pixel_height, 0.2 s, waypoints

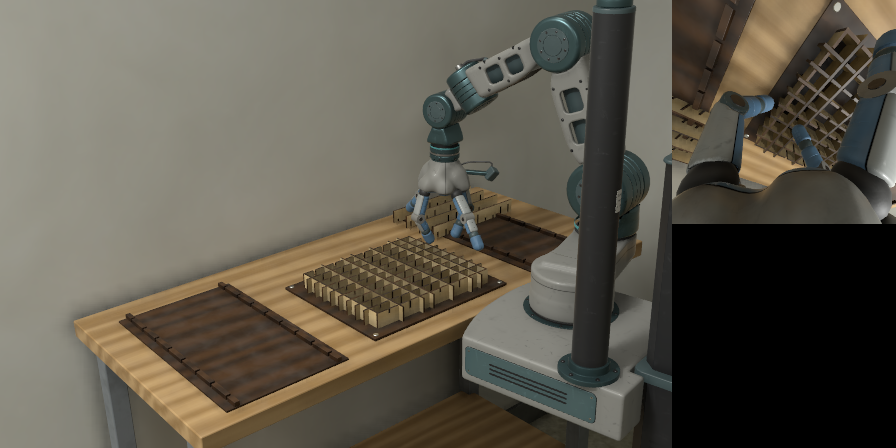R 189 704 1692, -3 100 -1, -89 -3 -46, 43, tips 0 -32 160, 124 0 138, 0 30 159, -124 0 138. Base. Camera 776, -2 37 93, 100 4 0

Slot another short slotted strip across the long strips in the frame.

R457212075500575498483t500509497i499500500m500494498r500500500 B500500500
